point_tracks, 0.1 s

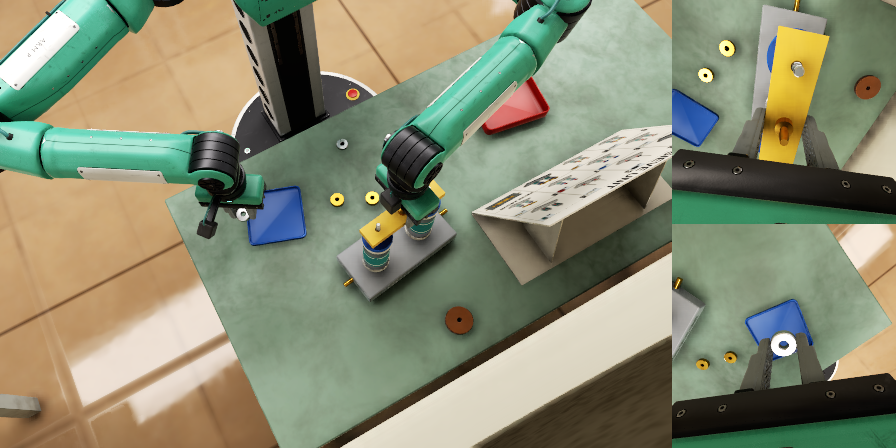R -176 -23 1034, 5 36 93, -100 -5 7, 26. L 122 -23 1000, 4 36 93, 60 74 -31, 40. Base. Camera 1155, -5 -36 -93
0: (227.1, 183.9, 0.922)
1: (253.8, 211.4, 1.033)
2: (229.9, 210.2, 1.036)
10: (406.6, 182.1, 0.888)
11: (412.0, 222.3, 0.991)
12: (391.2, 198.6, 1.009)
base: (0.000, 0.000, 0.000)

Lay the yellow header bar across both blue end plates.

0: (227.1, 183.9, 0.922)
1: (247.2, 211.0, 1.034)
2: (236.6, 210.5, 1.035)
10: (406.9, 182.2, 0.889)
11: (415.2, 225.7, 0.989)
12: (388.8, 195.6, 1.013)
